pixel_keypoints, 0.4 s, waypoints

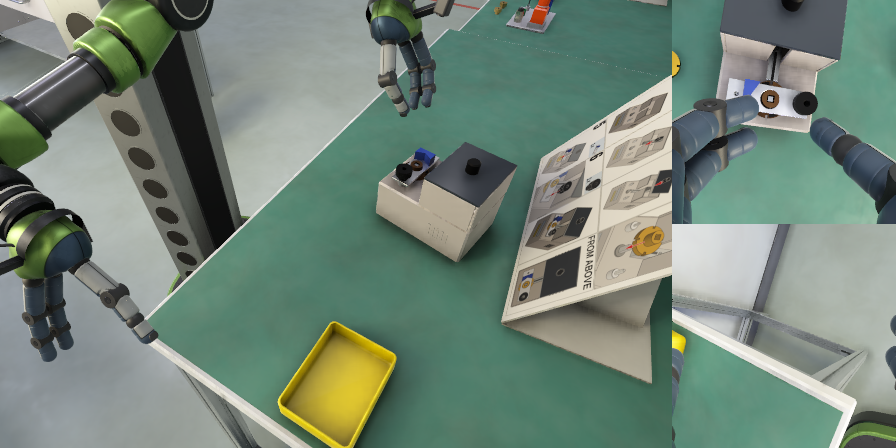R -275 131 458, 31 92 25, -91 21 36, 126, tips 0 -75 146, 12 74 147, -12 74 147. L 115 -187 607, 26 90 34, -61 43 -66, 32, tips 0 25 145, 12 -24 146, -12 -24 146. Base. Camera 522, 0 -67 -74

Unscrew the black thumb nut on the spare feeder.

R212528500 L562225443556362497586345462t500500500i500500500m500500500 B500500500
